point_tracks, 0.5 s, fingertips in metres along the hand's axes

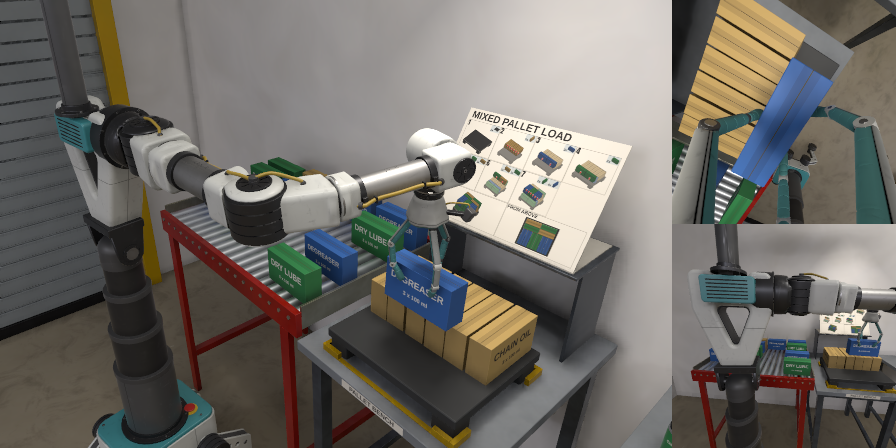R 186 120 1141, 2 88 48, -76 32 -56, 77, tips 0 -41 203, 41 21 199, -41 22 199. Base. Camera 1674, 0 -89 -46
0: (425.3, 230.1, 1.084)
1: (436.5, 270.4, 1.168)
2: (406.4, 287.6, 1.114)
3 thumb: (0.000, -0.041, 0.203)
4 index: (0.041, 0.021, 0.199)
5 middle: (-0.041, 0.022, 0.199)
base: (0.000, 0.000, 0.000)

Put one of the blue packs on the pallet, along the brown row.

0: (441.5, 279.8, 1.053)
1: (450.0, 319.1, 1.133)
2: (424.4, 336.1, 1.087)
3 thumb: (0.000, -0.028, 0.201)
4 index: (0.037, 0.011, 0.198)
5 middle: (-0.037, 0.012, 0.198)
